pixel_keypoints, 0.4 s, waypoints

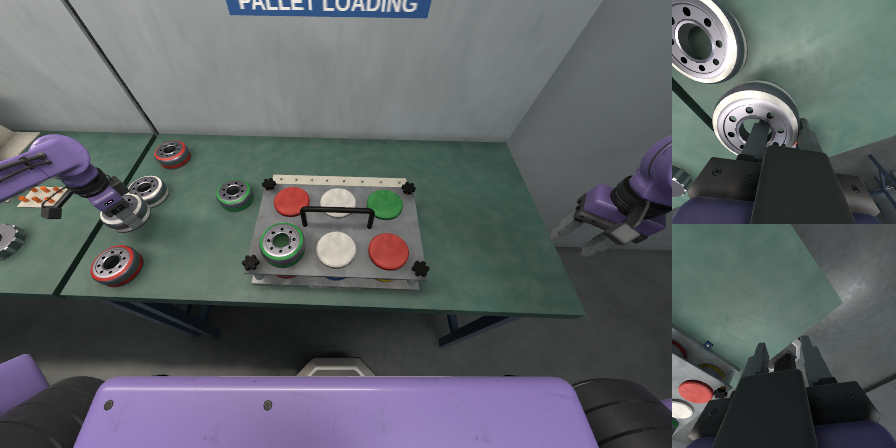R 470 34 517, 0 54 84, 83 48 -30, 48. L -537 -15 682, 0 54 84, 76 54 -35, 40. Base. Head 0 57. Camera 646, 0 -54 -84

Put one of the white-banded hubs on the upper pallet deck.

R792470499716511500753536500 L263430426305487440295472435 B500500500
